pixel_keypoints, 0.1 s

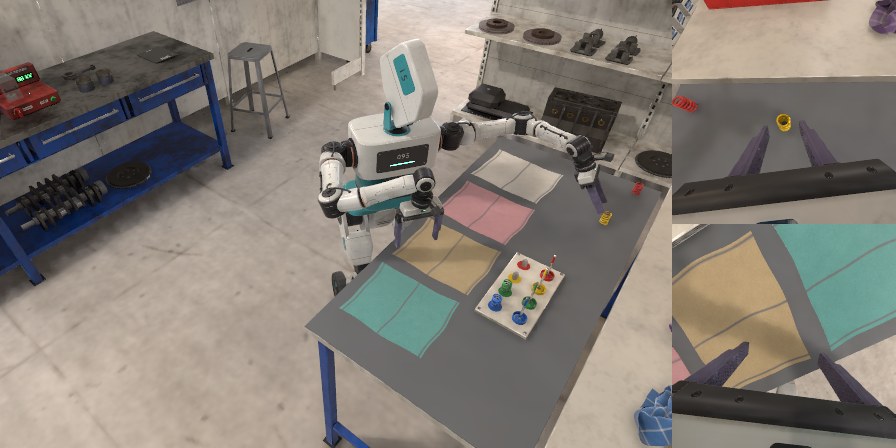R 279 54 1608, 2 74 67, -97 19 -18, 128. L 990 -71 1727, 51 79 33, -50 59 -63, 56. Base. Camera 2052, -2 -74 -67

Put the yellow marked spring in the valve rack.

R582483500 L754437503763484505765469501 B500500500
